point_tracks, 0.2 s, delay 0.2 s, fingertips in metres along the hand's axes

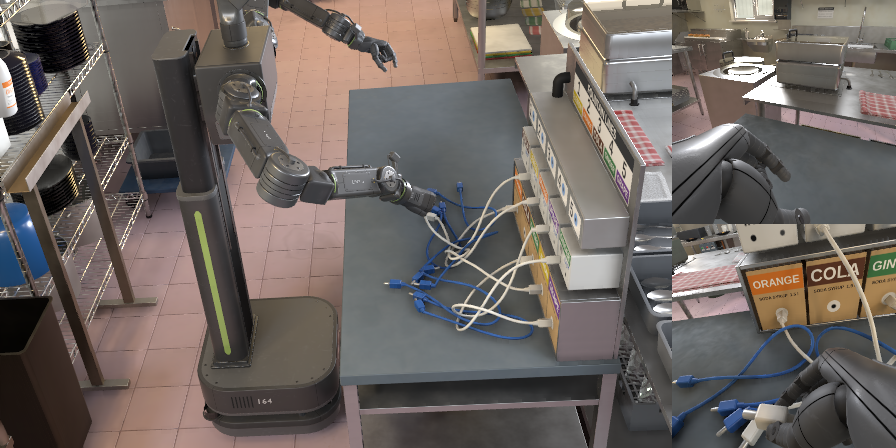R 226 -57 2023, 16 16 97, 94 28 -20, 3, tips 10 29 104, 13 51 105, 6 38 53, -9 35 47, -18 35 43. L 164 -484 2419, 47 88 -2, -78 41 -48, 17, tips 13 -19 104, 13 -60 105, 5 -37 62, -8 -34 56, -18 -33 50. Base. Camera 1178, -9 -83 -55
0: (420.6, 191.6, 1.906)
1: (418.9, 199.8, 2.026)
2: (427.4, 202.2, 2.021)
3 thumb: (0.010, 0.029, 0.104)
4 index: (0.013, 0.051, 0.105)
5 middle: (0.006, 0.038, 0.053)
6 ring: (-0.009, 0.035, 0.047)
7 little: (-0.018, 0.035, 0.043)
10: (370.0, 31.1, 2.422)
11: (384.0, 67.2, 2.410)
12: (393.0, 63.5, 2.428)
13 thumb: (0.013, -0.019, 0.104)
14 index: (0.013, -0.060, 0.105)
15 middle: (0.005, -0.037, 0.062)
16 ring: (-0.008, -0.034, 0.056)
17 little: (-0.018, -0.033, 0.050)
base: (0.000, 0.000, 0.000)

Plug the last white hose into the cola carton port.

0: (422.4, 192.8, 1.898)
1: (430.9, 200.0, 2.013)
2: (437.4, 203.7, 2.005)
3 thumb: (0.016, 0.056, 0.091)
4 index: (0.018, 0.024, 0.092)
6 ring: (-0.009, 0.036, 0.047)
10: (370.0, 31.1, 2.422)
11: (384.0, 67.2, 2.411)
12: (393.0, 63.5, 2.429)
14 index: (0.013, -0.059, 0.105)
17 little: (-0.018, -0.033, 0.051)
